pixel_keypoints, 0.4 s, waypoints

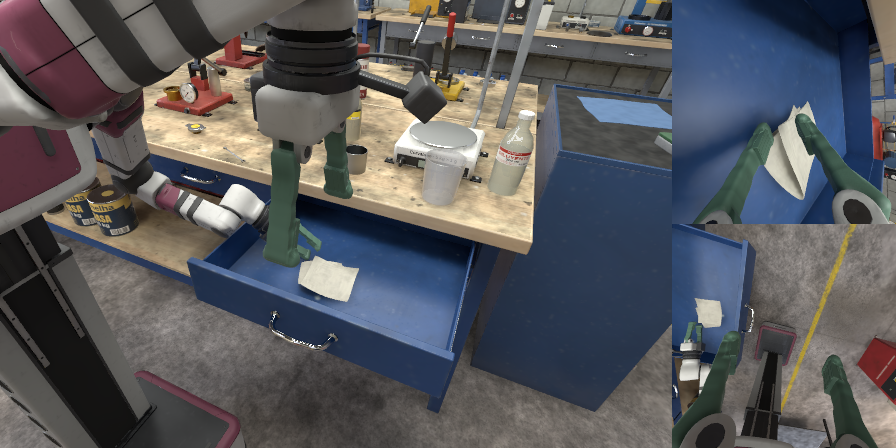R -21 -9 346, -3 80 59, -41 53 -74, 100. L -65 62 938, 76 54 36, 64 -52 -57, 30. Camera 1379, 3 -80 -59

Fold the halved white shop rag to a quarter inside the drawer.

R475284499502440500443543499 L435493496479526499468539499
